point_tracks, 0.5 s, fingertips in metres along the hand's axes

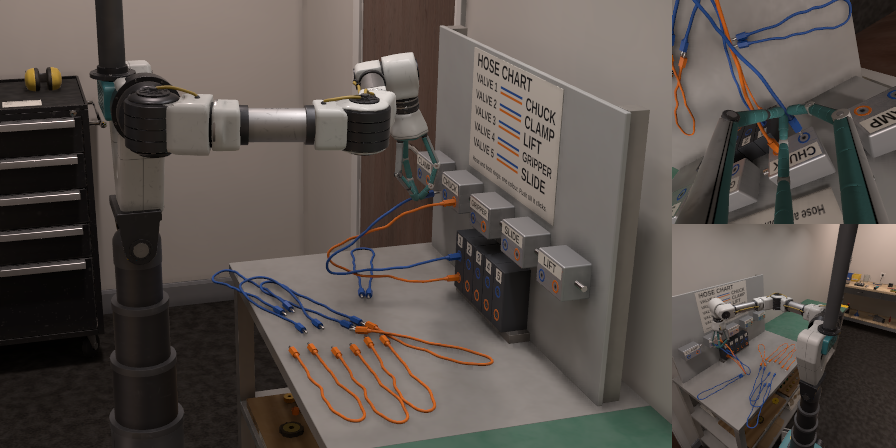R 185 -65 2513, 15 91 39, 68 -38 63, 3, tips 0 -6 199, 10 6 197, -5 2 198. Base. Camera 1025, 1 -94 -34
0: (410.1, 144.6, 2.467)
1: (413.6, 196.1, 2.506)
2: (420.0, 192.4, 2.521)
3 thumb: (0.000, -0.006, 0.199)
4 index: (0.010, 0.006, 0.197)
5 middle: (-0.005, 0.002, 0.198)
base: (0.000, 0.000, 0.000)

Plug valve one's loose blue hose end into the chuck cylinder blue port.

0: (418.7, 143.4, 2.473)
1: (419.3, 195.1, 2.511)
2: (424.9, 192.4, 2.524)
3 thumb: (0.000, -0.001, 0.198)
4 index: (-0.003, -0.002, 0.191)
5 middle: (0.000, 0.000, 0.196)
